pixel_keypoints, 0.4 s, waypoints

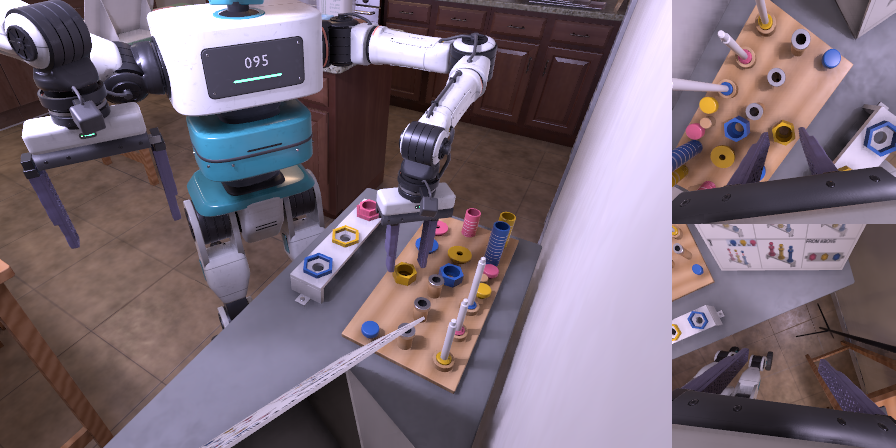R -308 -1 611, 0 78 62, -89 29 -36, 128. L 139 75 823, 0 79 62, -98 11 -15, 54. Base. Camera 626, 0 -78 -62

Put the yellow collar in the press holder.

L575495518 B500500500
